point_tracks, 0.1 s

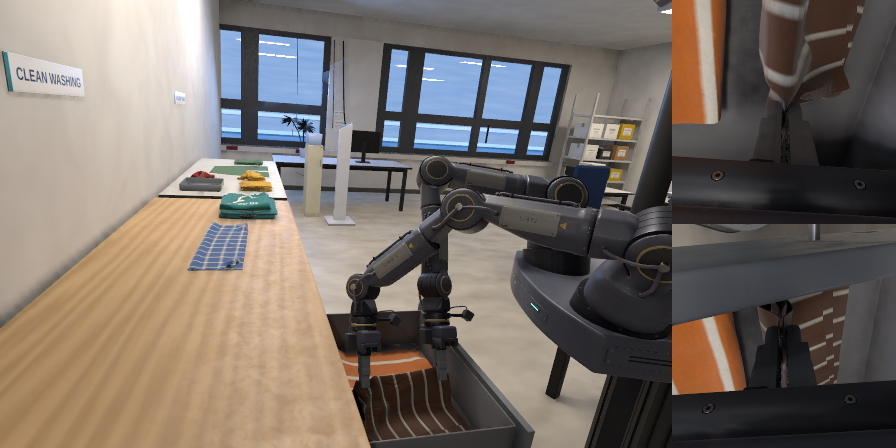R 264 380 943, 2 98 -20, 24 -20 -95, 5. L 68 379 899, 0 98 -21, 25 -20 -95, 3. Base. Camera 1318, 7 -96 -28
0: (436.3, 324.5, 0.967)
1: (437.4, 372.9, 0.955)
2: (442.3, 374.6, 0.932)
10: (362.8, 329.1, 0.924)
11: (364.9, 381.9, 0.888)
12: (361.8, 380.0, 0.910)
base: (0.000, 0.000, 0.000)

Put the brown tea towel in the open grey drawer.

0: (432.8, 328.5, 0.985)
1: (434.9, 376.6, 0.968)
2: (440.0, 378.0, 0.943)
10: (360.5, 333.5, 0.941)
11: (362.9, 385.6, 0.900)
12: (360.1, 384.2, 0.921)
